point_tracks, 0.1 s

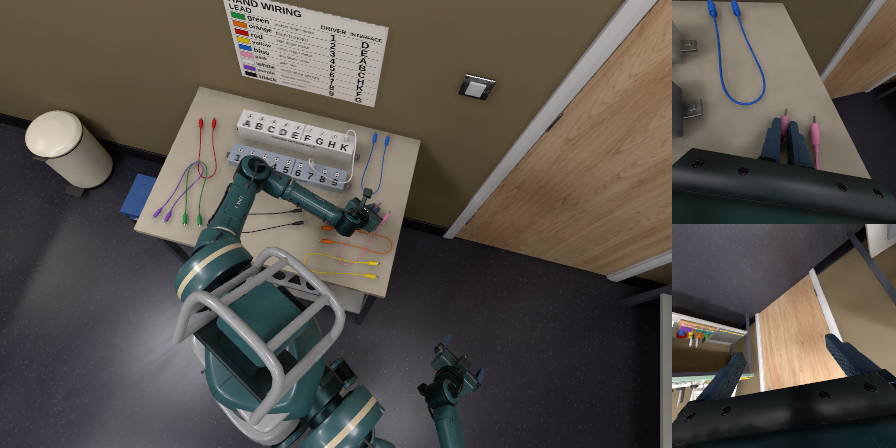R 350 360 1207, 50 -19 85, -68 -69 24, 110. L 127 -50 1444, 45 -23 86, 74 64 -21, 10. Base. Camera 1344, 3 -35 -93
0: (450.5, 375.7, 1.105)
1: (480.6, 372.7, 1.191)
2: (445.1, 336.5, 1.222)
10: (358.7, 215.7, 1.340)
11: (377.0, 210.5, 1.440)
12: (370.1, 204.8, 1.447)
base: (0.000, 0.000, 0.000)

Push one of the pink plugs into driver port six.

10: (358.6, 214.1, 1.326)
11: (376.2, 207.8, 1.427)
12: (371.2, 204.2, 1.432)
